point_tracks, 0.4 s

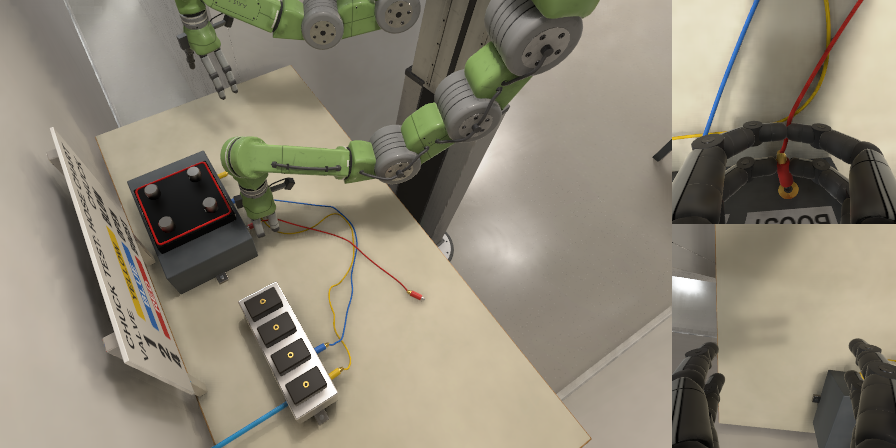R -321 -385 1043, -1 51 86, 65 66 -38, 126, tips 18 -74 147, 18 74 147, -18 74 147, -18 -74 147. L -179 -2 998, -1 51 86, 39 80 -46, 0, tips 18 8 130, 18 -5 130, -18 -13 130, -18 12 129. Base. Camera 895, 1 -51 -86
0: (198.6, 32.8, 0.940)
1: (196.9, 60.8, 1.071)
2: (226.9, 90.0, 1.016)
3: (0.018, -0.074, 0.147)
4: (0.018, 0.074, 0.147)
5: (-0.018, 0.074, 0.147)
6: (-0.018, -0.074, 0.147)
10: (255.4, 194.7, 0.894)
11: (264.3, 225.3, 0.993)
12: (261.8, 218.9, 1.002)
13: (0.018, 0.008, 0.130)
14: (0.018, -0.005, 0.130)
15: (-0.018, -0.013, 0.130)
16: (-0.018, 0.012, 0.129)
base: (0.000, 0.000, 0.000)

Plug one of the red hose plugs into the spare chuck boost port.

0: (198.7, 32.8, 0.940)
1: (196.9, 60.8, 1.071)
2: (226.9, 90.1, 1.016)
10: (254.0, 194.8, 0.893)
11: (263.0, 225.5, 0.992)
12: (260.5, 219.0, 1.001)
13: (0.018, 0.002, 0.126)
14: (0.018, 0.005, 0.124)
15: (-0.018, -0.004, 0.125)
16: (-0.018, 0.004, 0.125)
